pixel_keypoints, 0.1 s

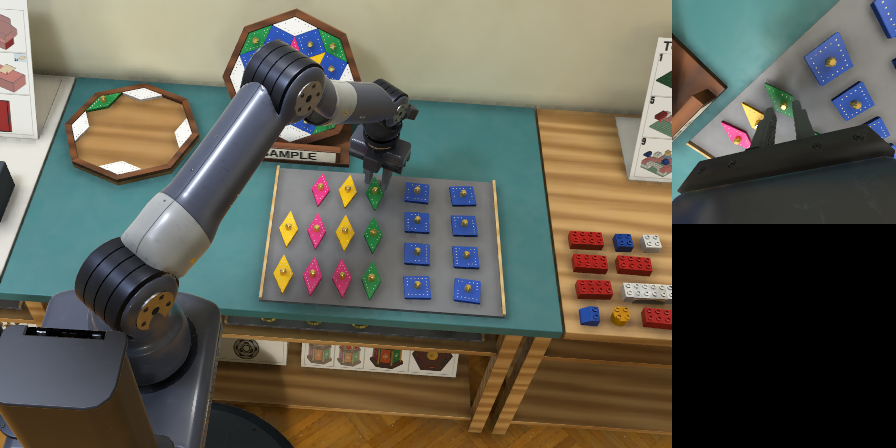R 83 -89 1645, -2 58 82, 90 37 -24, 25. Base. Camera 1296, 4 -61 -79

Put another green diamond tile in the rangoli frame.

R543377502 B500500500
